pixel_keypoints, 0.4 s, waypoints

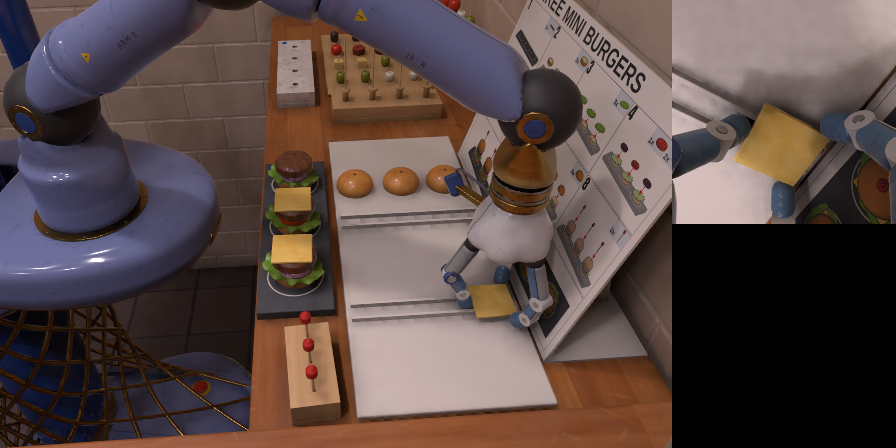R 191 87 680, 2 76 65, 100 -6 4, 55, tips 0 -34 147, 32 18 147, -32 18 147. Base. Camera 1435, -2 -76 -65

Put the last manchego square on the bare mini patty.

R675487495633604496681600495t500503499i495497499m506497499 B500500500
